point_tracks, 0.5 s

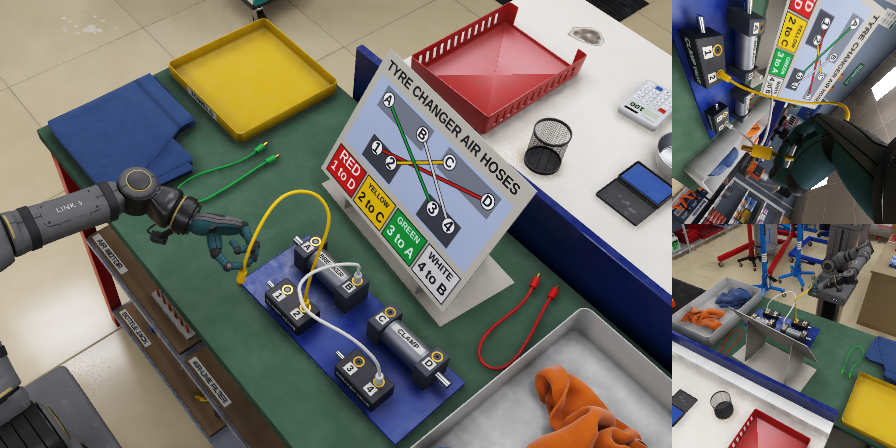R -146 71 1290, 47 86 -19, 85 -39 35, 0, tips 15 31 91, 16 45 93, 6 38 54. Base. Camera 1315, 4 -61 -80
0: (213.0, 203.8, 1.313)
1: (240.2, 269.1, 1.287)
2: (251.1, 264.0, 1.294)
3: (0.015, 0.031, 0.091)
4: (0.016, 0.045, 0.093)
5: (0.006, 0.038, 0.054)
base: (0.000, 0.000, 0.000)

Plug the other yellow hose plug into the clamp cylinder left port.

0: (215.9, 207.1, 1.303)
1: (243.8, 272.6, 1.276)
2: (254.7, 267.4, 1.282)
3: (0.015, 0.036, 0.088)
4: (0.016, 0.040, 0.089)
5: (0.006, 0.037, 0.055)
